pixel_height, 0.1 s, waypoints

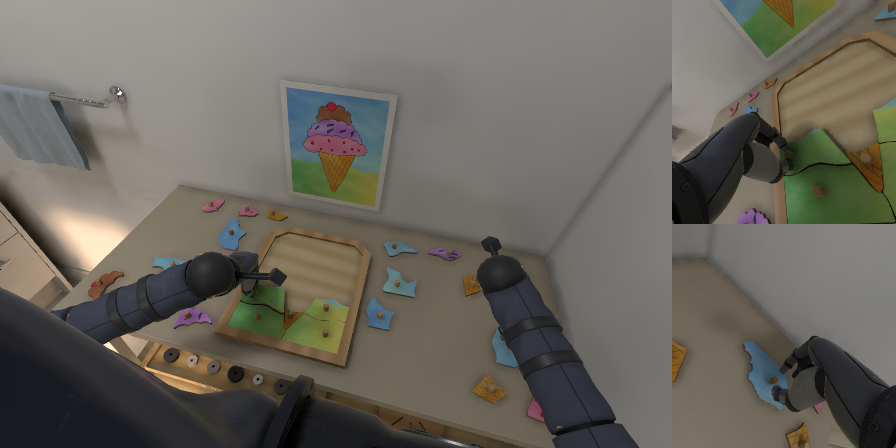R 382 608 333, 0 100 0, 100 0 -8, 11, tips 15 29 124, 15 65 126, 6 44 74, -10 40 66, -21 39 59. L -165 619 442, 1 100 4, -2 4 -100, 0, tips 17 -36 124, 18 -56 126, 6 -45 63, -10 -44 56, -22 -41 51. Base. Camera 656, 2 68 73, 100 -4 0

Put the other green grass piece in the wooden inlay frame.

R515335049500499500501t500500500i500498500m500500499r500500499l500500499 L252289033500498500500t503478491i502522490m500500500r500500500l501500501 B500500500
